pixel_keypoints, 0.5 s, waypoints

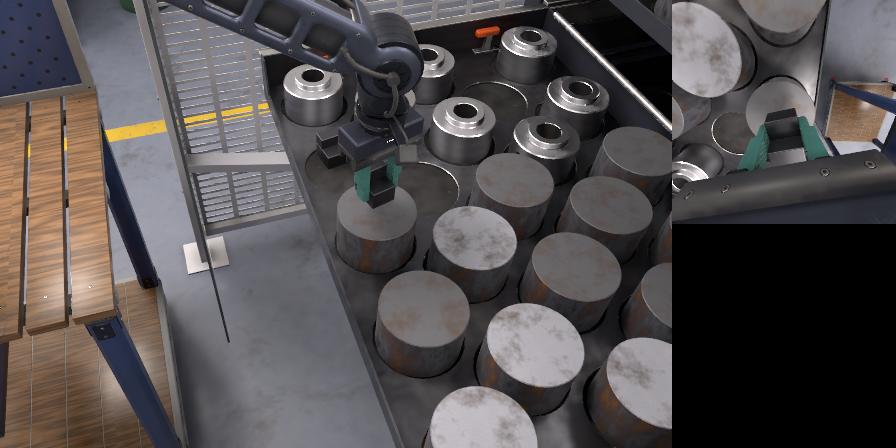R 61 -57 925, 0 66 75, -85 39 -34, 40. Camera 801, 0 -66 -75

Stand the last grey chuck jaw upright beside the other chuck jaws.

R511275610515365590504367610
